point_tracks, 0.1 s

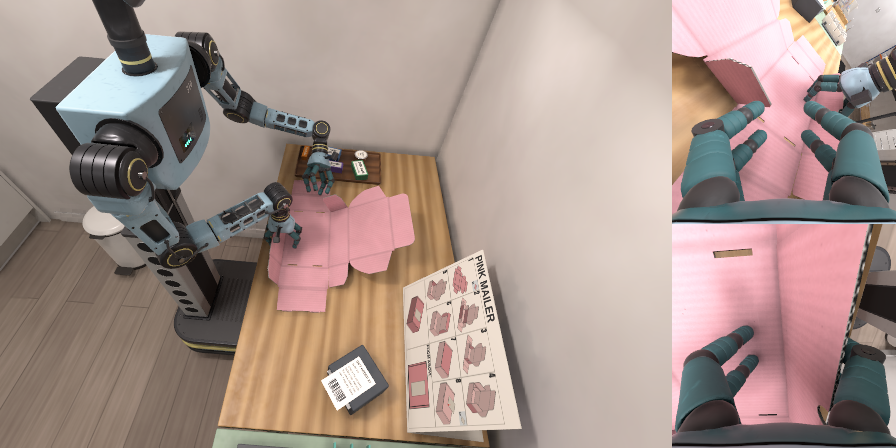R -181 56 1124, -5 61 79, -100 -8 0, 61, tips 19 -39 131, 19 39 131, -19 39 131, -19 -38 130. L -65 -126 1181, -4 99 -13, -68 -12 -72, 40, tips 19 28 131, 19 -28 131, -19 -28 131, -19 28 132. Base. Camera 950, 6 -61 -79
0: (280.0, 217.5, 1.029)
1: (294.7, 240.1, 1.123)
2: (271.4, 238.2, 1.124)
3: (0.019, -0.039, 0.131)
4: (0.019, 0.039, 0.131)
5: (-0.019, 0.039, 0.131)
6: (-0.019, -0.038, 0.130)
10: (318.7, 156.9, 1.197)
11: (311.1, 186.8, 1.160)
12: (323.0, 190.1, 1.203)
13: (0.019, 0.028, 0.131)
14: (0.019, -0.028, 0.131)
15: (-0.019, -0.028, 0.131)
16: (-0.019, 0.028, 0.132)
base: (0.000, 0.000, 0.000)

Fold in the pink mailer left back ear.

0: (280.5, 219.1, 1.033)
1: (294.4, 241.6, 1.128)
2: (271.1, 239.4, 1.127)
6: (-0.019, -0.039, 0.131)
10: (312.3, 151.7, 1.229)
11: (303.0, 180.9, 1.197)
12: (317.6, 183.7, 1.227)
16: (-0.019, 0.029, 0.131)
